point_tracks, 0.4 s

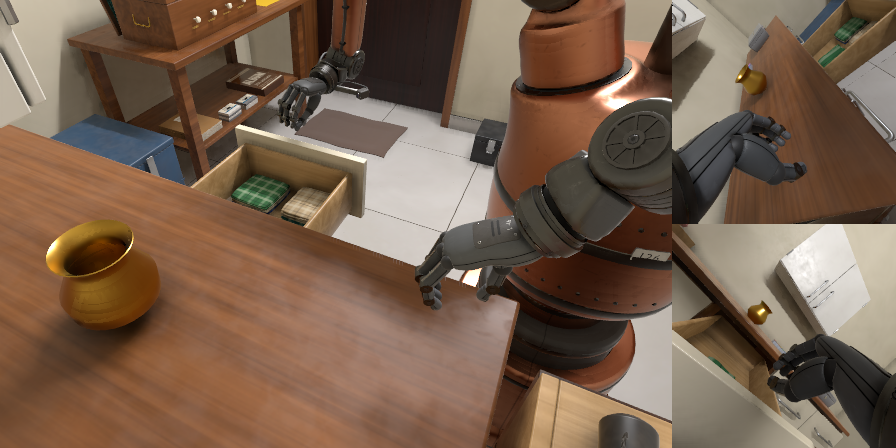R -86 -208 906, -38 92 8, -42 -10 -90, 10, tips 13 29 103, 18 51 105, 4 52 104, -11 54 102. L 133 70 467, 1 73 68, 99 11 -13, 36, tips 12 -15 104, 17 -64 105, 3 -64 105, -11 -64 102. Camera 1319, -1 -74 -67
0: (315.7, 68.7, 0.897)
1: (297.6, 125.5, 0.920)
2: (290.3, 121.1, 0.893)
3: (0.013, 0.029, 0.103)
4: (0.018, 0.051, 0.105)
5: (0.004, 0.052, 0.104)
6: (-0.011, 0.054, 0.102)
10: (483.6, 202.6, 0.386)
11: (485.8, 291.4, 0.464)
12: (432.3, 284.7, 0.471)
13: (0.012, -0.015, 0.104)
14: (0.017, -0.064, 0.105)
15: (0.003, -0.064, 0.105)
16: (-0.011, -0.064, 0.102)

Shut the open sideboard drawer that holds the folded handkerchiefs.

0: (332.1, 88.0, 0.980)
1: (311.0, 138.1, 0.992)
2: (304.1, 131.7, 0.961)
3: (0.013, 0.026, 0.105)
4: (0.018, 0.053, 0.106)
5: (0.004, 0.053, 0.105)
10: (483.7, 202.9, 0.386)
11: (486.0, 291.7, 0.463)
12: (432.2, 284.9, 0.471)
15: (0.003, -0.063, 0.105)
16: (-0.011, -0.063, 0.102)
